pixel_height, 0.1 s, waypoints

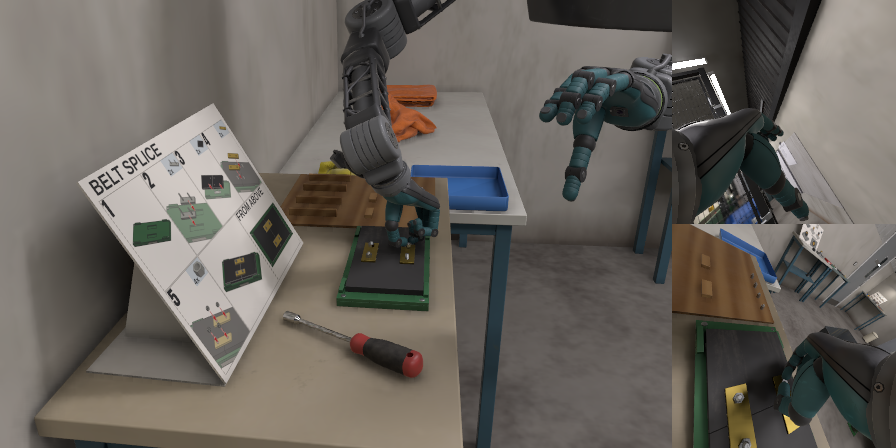R 117 456 955, -2 100 -9, 79 6 60, 0, tips 18 35 105, 19 56 108, 6 44 72, -10 41 64. L 224 180 588, -54 57 -61, 38 82 42, 96, tips 15 12 123, 21 -106 124, 4 -106 125, -13 -107 122. Base. Camera 479, -1 39 92, 100 2 0

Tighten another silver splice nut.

R408247024499529497501t501505498i501494497m500500497r500500497 L562153298t500500500i500500500m500500500 B500500500
